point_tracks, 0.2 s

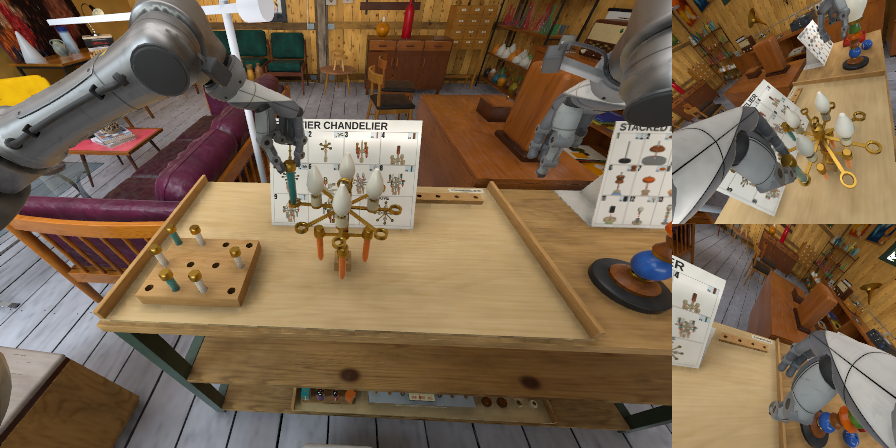R 361 -113 450, 0 74 67, 46 -60 66, 46, tips 13 19 134, 25 82 135, 7 82 135, -11 44 71. L -87 -115 475, 9 80 59, -74 45 -50, 8, tips 16 -33 134, 17 -66 136, 7 -48 67, -11 -46 60. Base. Camera 1333, 0 -74 -67
0: (585.0, 83.4, 0.369)
1: (541.1, 167.3, 0.428)
2: (538.7, 151.1, 0.472)
3: (0.013, 0.019, 0.134)
4: (0.025, 0.082, 0.135)
5: (0.007, 0.082, 0.135)
6: (-0.011, 0.044, 0.071)
10: (272.8, 89.6, 0.405)
11: (281.7, 163.7, 0.469)
12: (294.3, 158.7, 0.482)
13: (0.016, -0.033, 0.134)
14: (0.017, -0.066, 0.136)
15: (0.007, -0.048, 0.067)
16: (-0.011, -0.046, 0.060)
base: (0.000, 0.000, 0.000)

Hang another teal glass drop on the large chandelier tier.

0: (584.8, 83.3, 0.369)
1: (540.9, 167.2, 0.428)
2: (538.5, 151.0, 0.472)
3: (0.014, 0.019, 0.135)
6: (-0.011, 0.043, 0.070)
10: (275.6, 109.8, 0.427)
11: (285.6, 177.2, 0.492)
12: (294.1, 173.5, 0.502)
13: (0.020, -0.049, 0.129)
14: (0.019, -0.051, 0.131)
15: (0.007, -0.048, 0.068)
